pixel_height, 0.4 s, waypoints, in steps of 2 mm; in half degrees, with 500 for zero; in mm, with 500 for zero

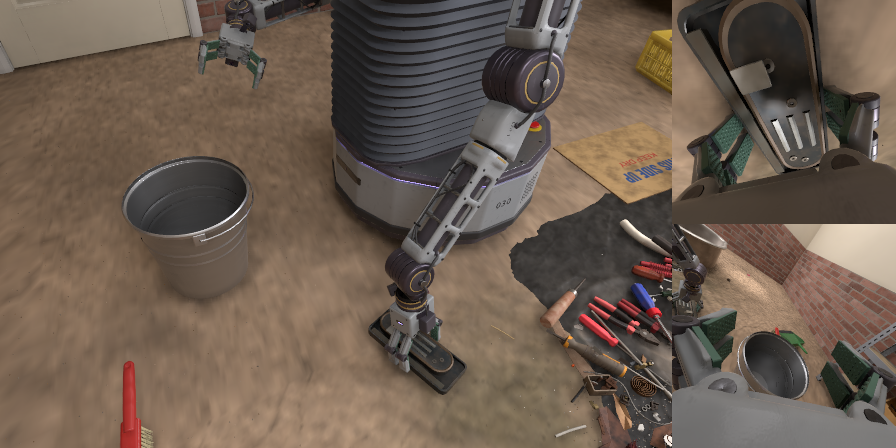R -242 486 996, 2 16 -99, -94 -33 -7, 112. L 176 918 548, 15 98 -15, 71 0 70, 97. Camera 930, 0 70 72, 100 0 0

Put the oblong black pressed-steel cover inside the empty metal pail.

R229072222500500500460 L414347006500500499482
